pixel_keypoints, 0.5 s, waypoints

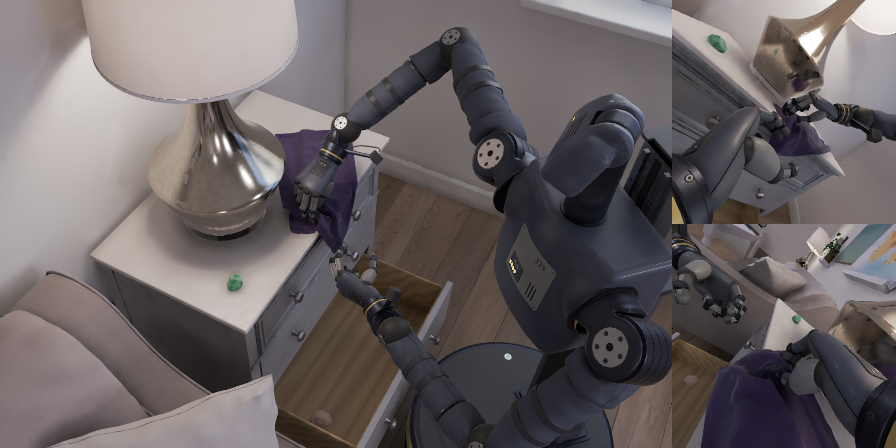R -57 -21 1688, -20 80 56, -51 40 -76, 0, tips 16 44 122, 23 56 126, 6 55 126, -10 41 64, -21 39 58. L 49 66 1619, 13 -72 68, 99 15 -3, 44, tips 15 -17 124, 24 -77 125, 6 -76 125, -10 -41 66, -22 -39 60. Camera 2007, 1 -66 -75

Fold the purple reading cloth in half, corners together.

R486423502479482505472488502t499492503i500499500m500499500r500500501l500500500 L513602501535543501504537501t500501500m500500500r500501500l500500500
